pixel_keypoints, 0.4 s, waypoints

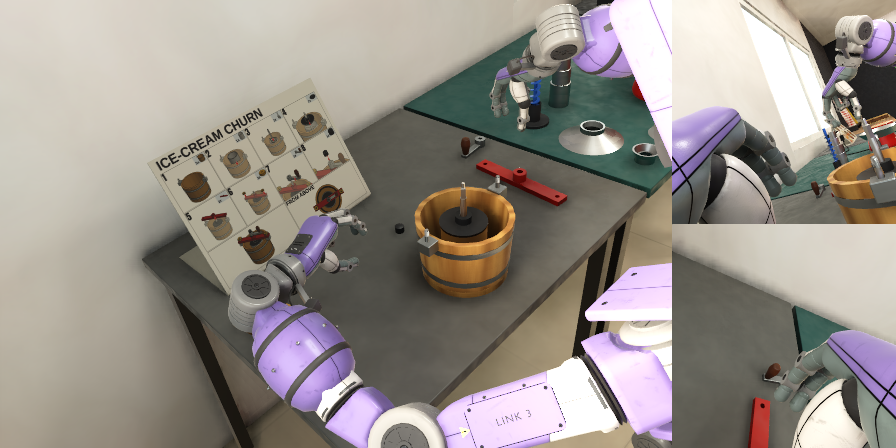R 346 -210 1123, 14 78 61, -31 -55 78, 54, tips 15 13 124, 24 81 125, 6 81 125, -10 40 66. L 32 37 957, 64 15 76, -14 99 -8, 37, tips 15 -21 124, 24 -72 125, 6 -72 125, -10 -40 66. Base. Camera 1557, -14 -78 -61

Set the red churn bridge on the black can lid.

R686310609684397606681374597t500500500i500500500m500500500r500501499 L470517500515558500520504500t500500500i500500500m500500500r500500500 B500500500
